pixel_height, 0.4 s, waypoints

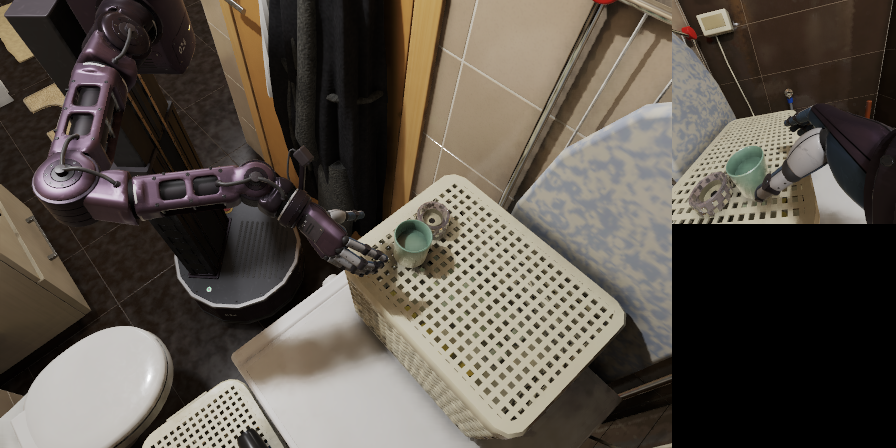R 26 643 359, 80 57 18, 31 -14 -94, 81, tips 13 -10 103, 18 89 104, 3 90 105, -11 90 102, -24 88 86. Camera 1011, -4 86 51, 100 4 0

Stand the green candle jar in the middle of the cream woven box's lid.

R408241320500500500500t500502501i500498501m500498500r500498500l500498501
